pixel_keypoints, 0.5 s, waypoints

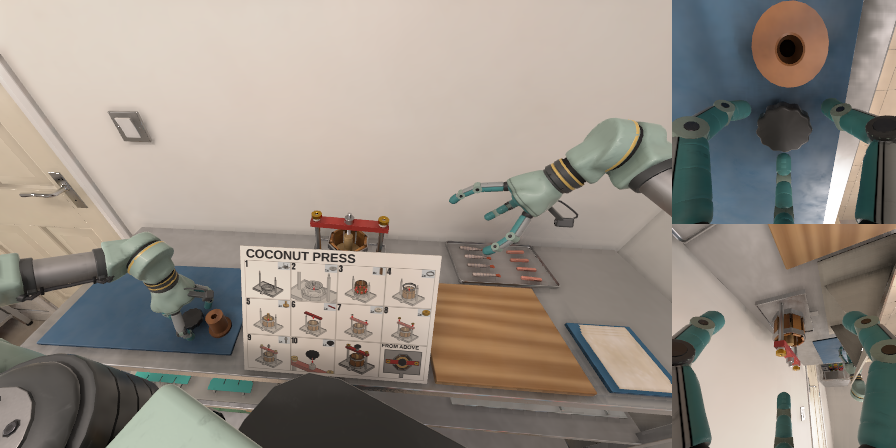R 322 -7 558, -50 48 72, -75 17 -64, 130, tips 0 -73 147, 63 36 147, -63 36 147. L -378 244 642, 0 77 64, 39 59 -70, 79, tips 0 51 147, 40 -23 147, -39 -23 147. Base. Head 26 40. Camera 640, 0 -76 -65

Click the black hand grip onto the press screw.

R698448500651486497628503505t500500499i500500500m501500500 L335597500354657516355621486t500485500i486508500m511507500 B500500500
